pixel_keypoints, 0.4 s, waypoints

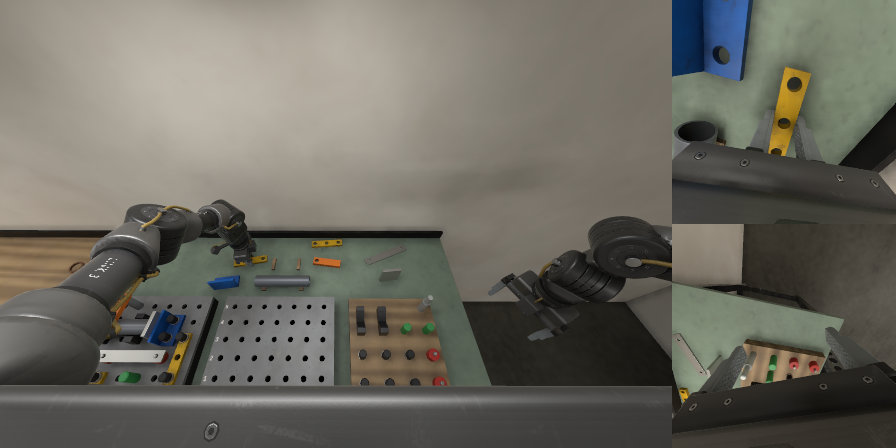R 451 225 570, 0 63 78, 42 71 -57, 110. L -346 148 908, 0 63 78, -19 -77 62, 28. Base. Head 0 51. Camera 812, 0 -63 -78

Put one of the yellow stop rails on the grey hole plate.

R709603500 L404526488414545485413556494 B500500500
